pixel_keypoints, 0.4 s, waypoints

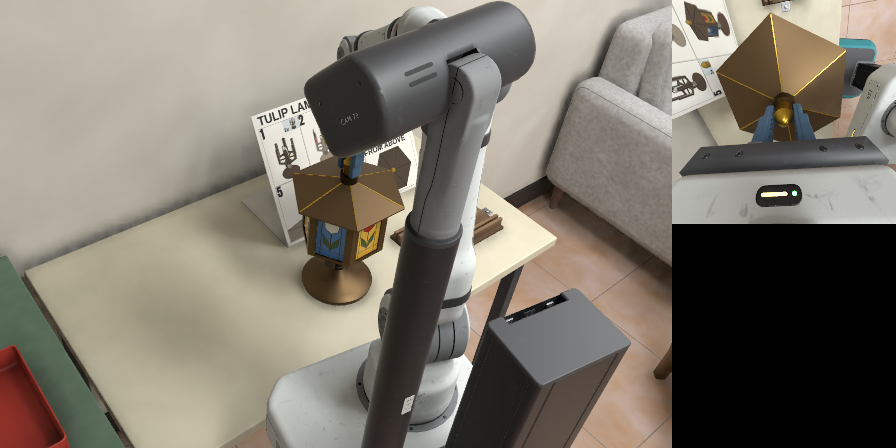R 24 -107 1282, -8 74 67, 58 58 -57, 25. Base. Camera 1826, 8 -74 -67

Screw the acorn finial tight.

R520332501512405502514424500 B500500499
